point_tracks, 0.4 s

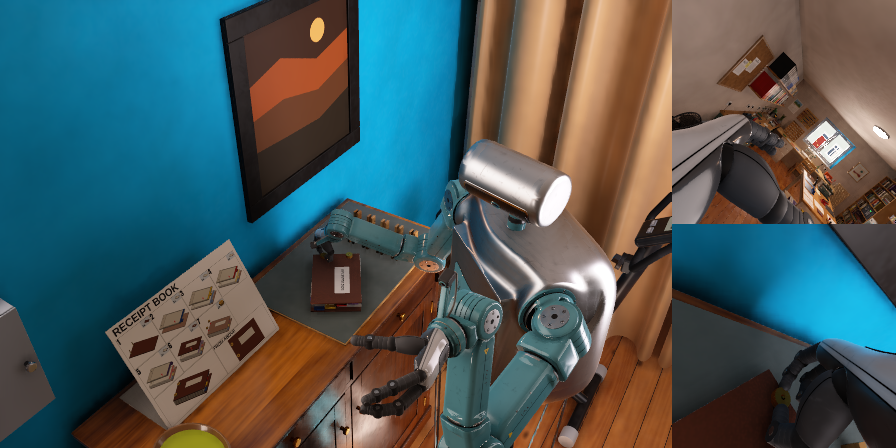R -35 105 2059, 3 81 59, -36 -54 76, 6, tips 15 31 107, 22 61 109, 7 43 69. L 40 212 942, -99 9 -7, -11 -59 80, 96, tips 15 12 123, 21 -106 124, 4 -106 125. Base. Camera 1339, -3 -81 -59
0: (322.4, 225.5, 1.989)
1: (325.4, 258.4, 2.049)
2: (322.5, 253.6, 2.069)
3: (0.015, 0.031, 0.107)
4: (0.022, 0.061, 0.109)
5: (0.007, 0.043, 0.069)
10: (444.3, 360.8, 0.951)
11: (357.5, 340.0, 0.989)
12: (368.9, 401.6, 0.896)
13: (0.015, 0.012, 0.123)
14: (0.021, -0.106, 0.124)
15: (0.004, -0.106, 0.125)
base: (0.000, 0.000, 0.000)

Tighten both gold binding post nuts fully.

0: (322.1, 225.6, 1.988)
1: (324.1, 258.1, 2.051)
2: (323.1, 254.2, 2.067)
3: (0.019, 0.046, 0.099)
4: (0.021, 0.045, 0.099)
5: (0.007, 0.043, 0.065)
10: (444.0, 360.8, 0.951)
11: (357.2, 340.1, 0.989)
12: (368.5, 401.6, 0.896)
